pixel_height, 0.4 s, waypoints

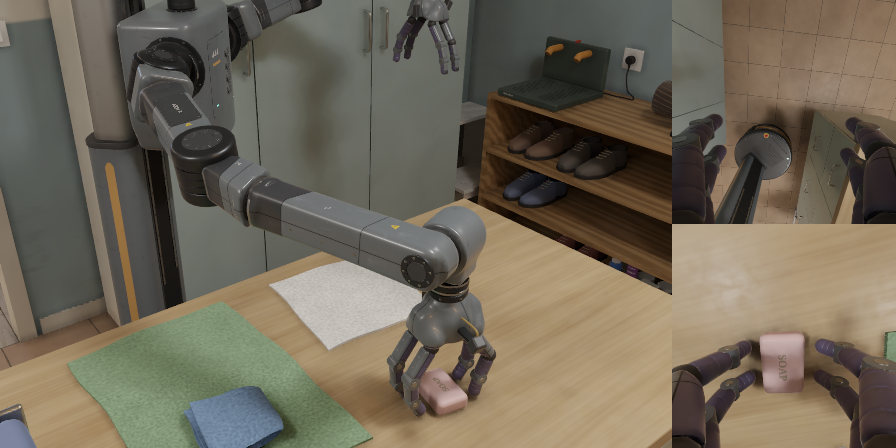R 156 739 860, 0 100 0, -91 0 -42, 80, tips 22 -50 176, 22 49 176, -22 49 176, -22 -49 176. L 241 501 1926, 0 100 0, 66 0 -75, 151, tips 22 88 176, 22 -88 176, -22 -88 176, -22 88 176. Camera 759, 0 46 89, 100 1 0

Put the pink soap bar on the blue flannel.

R438386021500500500481t500512500i500488500m500488500r500512500 L424060258
